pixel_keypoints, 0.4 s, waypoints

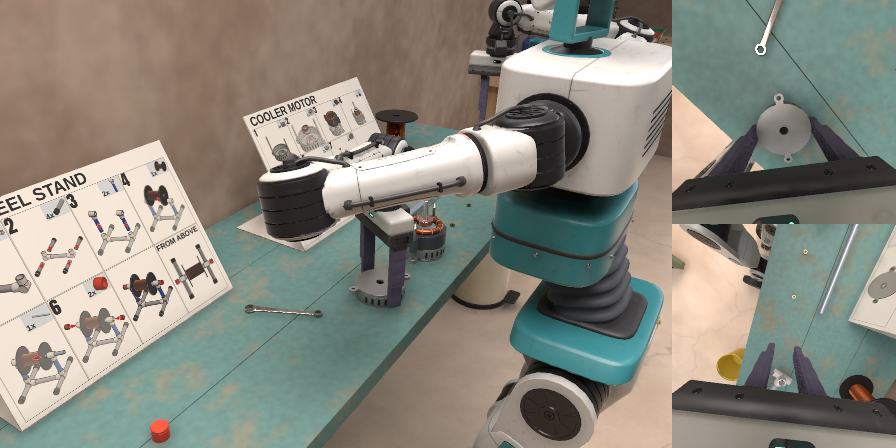R 379 -246 1456, 0 89 45, -92 -18 35, 34. L 82 114 1101, 0 89 46, -42 -41 81, 92. Base. Camera 618, 0 -89 -45

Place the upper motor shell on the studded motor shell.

R659275500 L547481494531550491559590497 B500500500
